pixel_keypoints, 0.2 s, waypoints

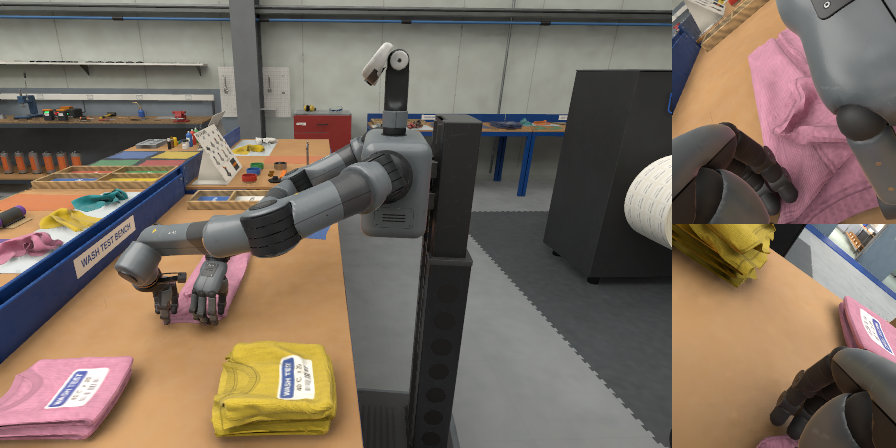R -306 232 1057, -1 94 35, -23 34 -91, 27, tips 17 25 123, 26 69 125, 6 68 125, -15 69 121. L -430 231 1060, -1 94 35, 15 35 -93, 26, tips 17 -25 124, 25 -68 124, 6 -69 125, -15 -69 121. Base. Camera 606, 1 -94 -35

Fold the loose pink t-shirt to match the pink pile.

R376572501384628498377641504t500499500i500500500m500500500r500500500 L326572501331644497335626504t500500500i500499501m500500500r500500500
